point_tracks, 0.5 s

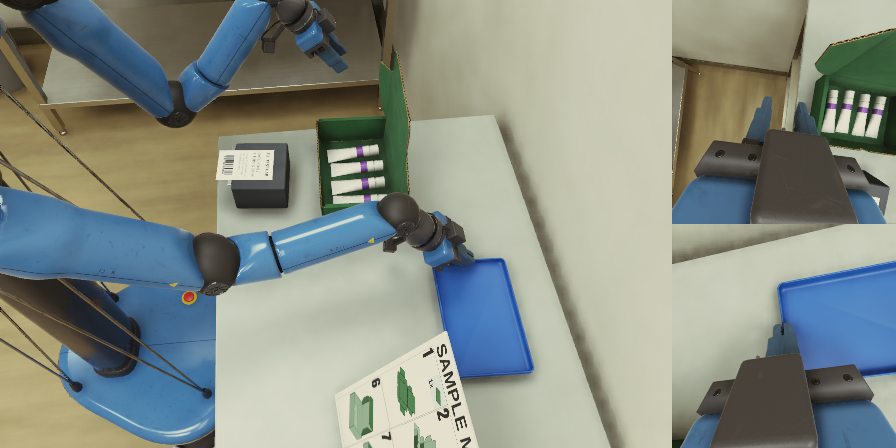R 254 68 1039, 67 38 64, 7 83 -56, 2. L 7 -353 1127, 57 36 73, 7 87 -48, 34. Base. Camera 1827, 0 -52 -86
0: (430.4, 235.5, 0.962)
1: (463.1, 252.6, 1.045)
2: (465.4, 262.3, 1.033)
10: (303.5, 21.2, 1.039)
11: (339.1, 66.7, 1.114)
12: (337.3, 48.5, 1.140)
base: (0.000, 0.000, 0.000)

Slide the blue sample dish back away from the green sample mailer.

0: (436.6, 244.9, 0.952)
1: (468.6, 260.7, 1.037)
2: (471.5, 271.6, 1.023)
10: (303.7, 21.3, 1.039)
11: (339.2, 66.8, 1.114)
12: (337.4, 48.5, 1.140)
